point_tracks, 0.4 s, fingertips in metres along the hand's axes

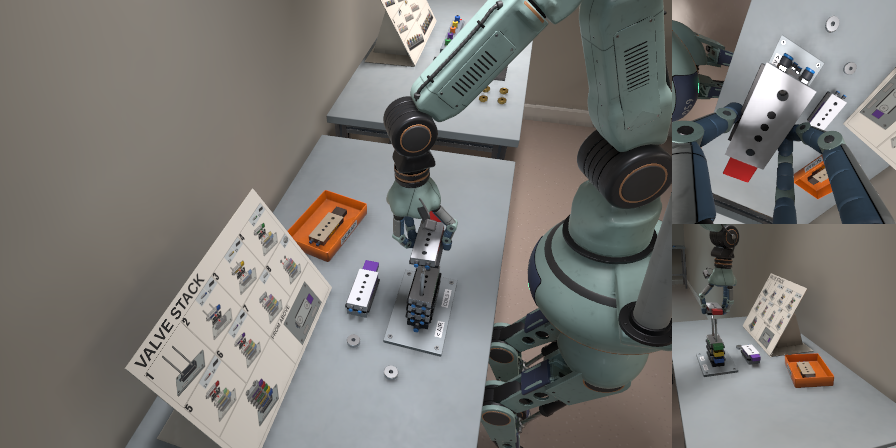R 152 30 952, 14 73 67, -94 -12 33, 33, tips 0 -58 146, 5 5 145, -5 5 145. Base. Camera 887, -6 -73 -68
0: (412.0, 190.2, 0.872)
1: (428.1, 240.7, 0.944)
2: (400.9, 237.1, 0.961)
3 thumb: (0.000, -0.058, 0.146)
4 index: (0.005, 0.005, 0.145)
5 middle: (-0.005, 0.005, 0.145)
base: (0.000, 0.000, 0.000)

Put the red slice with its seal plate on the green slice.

0: (411.4, 191.9, 0.877)
1: (426.9, 242.4, 0.947)
2: (401.5, 238.9, 0.964)
3 thumb: (0.000, -0.026, 0.141)
4 index: (-0.015, -0.014, 0.127)
5 middle: (0.016, -0.015, 0.125)
